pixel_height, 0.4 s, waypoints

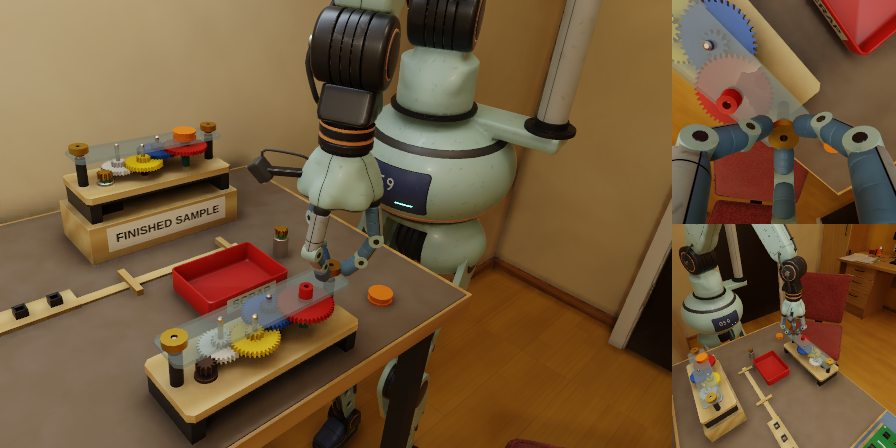R 28 345 538, 0 100 0, 49 0 87, 20, tips 0 -19 146, 16 8 146, -15 9 146. Base. Camera 452, 5 48 88, 100 -10 0

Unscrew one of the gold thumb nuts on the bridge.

R330262107500530500507t500497500i503501500m497502500 B500500500
